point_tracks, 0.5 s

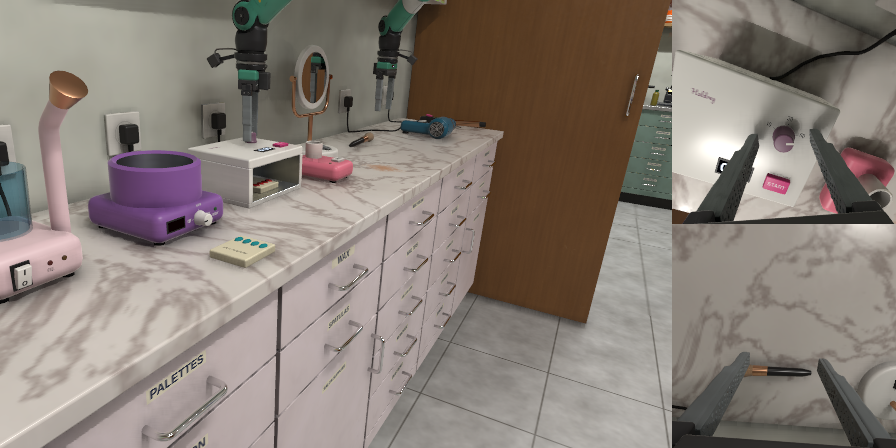R 155 -385 1659, -6 94 33, -46 27 -84, 80. L -193 -204 1142, -6 94 34, 4 -33 94, 60. Base. Camera 323, 6 -94 -33
0: (385.9, 67.1, 1.619)
1: (388.1, 104.3, 1.701)
2: (376.3, 106.5, 1.617)
10: (249.7, 77.0, 1.101)
11: (252.8, 129.4, 1.179)
12: (245.8, 135.3, 1.104)
base: (0.000, 0.000, 0.000)

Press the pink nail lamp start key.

10: (245.5, 76.0, 1.105)
11: (237.4, 123.0, 1.192)
12: (229.0, 132.0, 1.120)
